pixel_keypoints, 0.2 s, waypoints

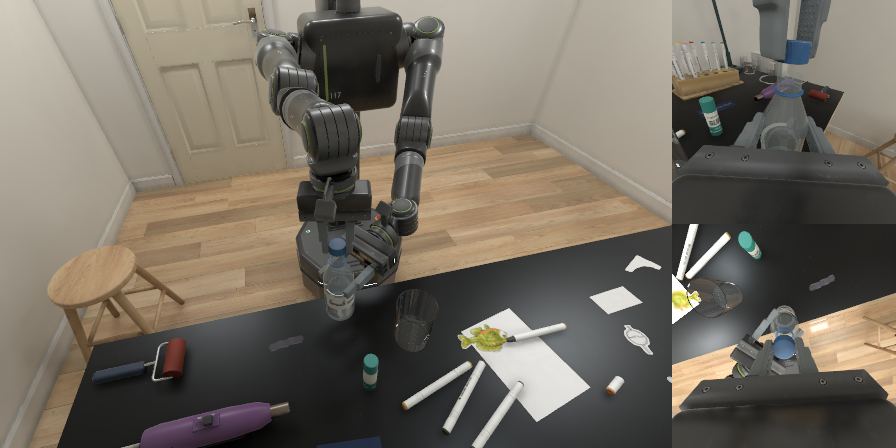R 2 36 571, 4 76 65, -100 2 4, 30. L 1 111 631, -69 61 -39, -70 -44 55, 58. Camera 594, -4 -76 -65

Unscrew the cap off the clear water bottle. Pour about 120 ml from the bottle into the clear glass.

R490429469510520464483522465 L539526498487569495513599501
